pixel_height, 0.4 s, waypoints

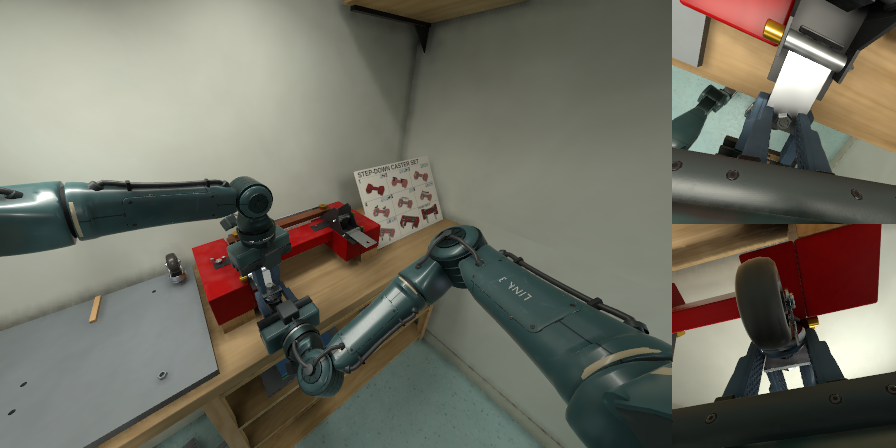R -147 395 355, -59 0 81, -81 0 -59, 43. L -148 368 356, 0 100 0, 69 0 72, 24. Base. Head -15 31. Camera 521, 0 52 86, 100 0 0

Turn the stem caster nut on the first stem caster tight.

R270291127500500500461 L268283154500415500476
